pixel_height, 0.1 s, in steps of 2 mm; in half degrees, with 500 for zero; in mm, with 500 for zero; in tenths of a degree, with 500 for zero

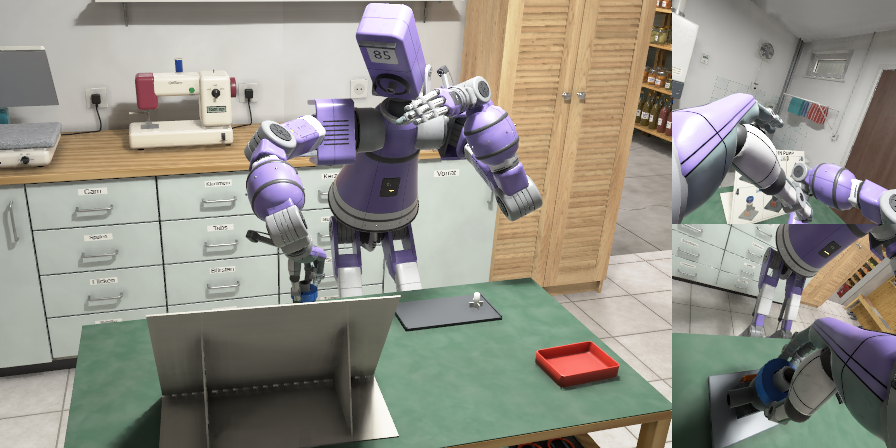R -56 727 1371, 1 100 0, 41 0 91, 52, tips 15 12 124, 24 80 125, 6 79 125, -10 40 60. L 159 363 1502, -87 41 -28, -8 44 90, 96, tips 15 12 123, 21 -106 124, 4 -106 125, -13 -107 122. Base. Camera 1650, 1 38 92, 100 -2 0

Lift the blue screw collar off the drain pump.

R303289462499447501485t501514499i499495499m500493499r500500498 L405115643 B500500500
